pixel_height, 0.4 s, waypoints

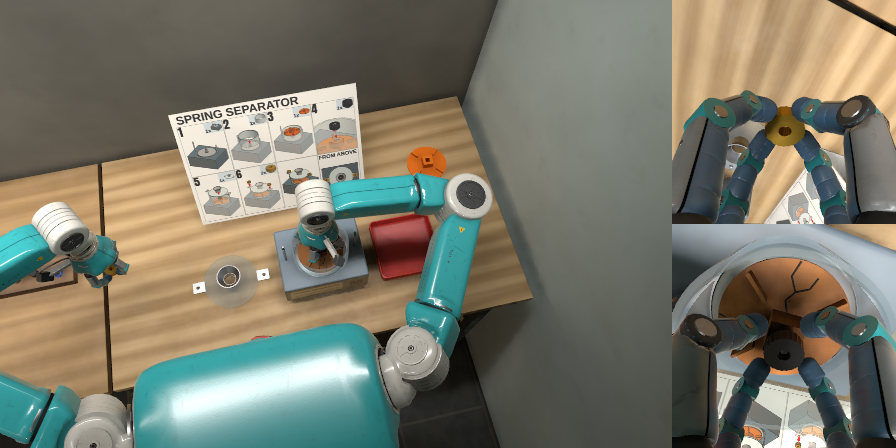R -45 1116 438, 1 100 -1, -96 1 27, 34, tips 0 -24 123, 24 0 123, 0 24 123, -23 0 123. L -471 1046 359, 0 100 0, -99 0 17, 20, tips 0 16 122, 16 0 122, 0 -17 122, -18 0 122. Base. Camera 1246, -1 92 40, 100 1 0

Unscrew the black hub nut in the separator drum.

R319244132500533500501t500500500i500500500m500500500r500500500 L109268201500500500485t501483490i480501489m506523486r520501489 B500500500
